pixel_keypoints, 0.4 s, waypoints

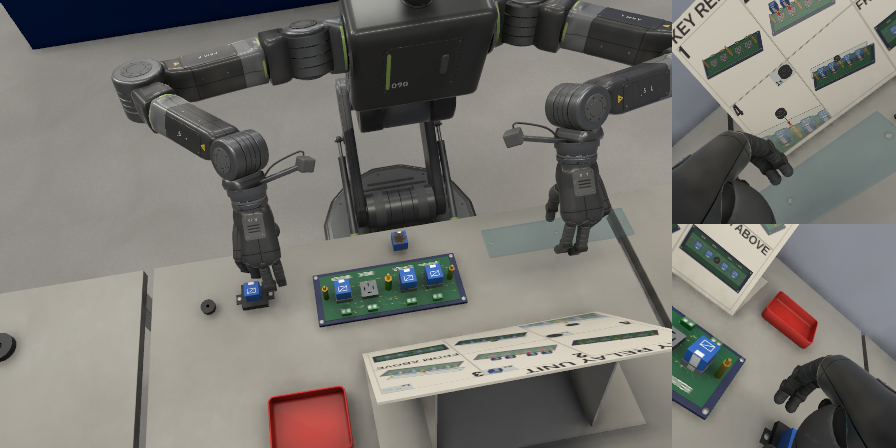R -108 78 959, 8 53 84, 14 83 -54, 39, tips 15 19 125, 24 74 125, 6 74 126, -10 40 66, -22 39 59. L 385 13 931, 7 53 84, -15 -83 54, 49, tips 15 -15 124, 24 -78 125, 6 -78 126, -10 -43 56, -22 -41 51. Base. Camera 923, -8 -53 -84

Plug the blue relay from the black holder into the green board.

R396534507411564505412604508t500501500i500500500m500499500r500500500l501501499 L740449500713490495724529504t501478496i498512498m500511497r500500500l500500500 B500500500
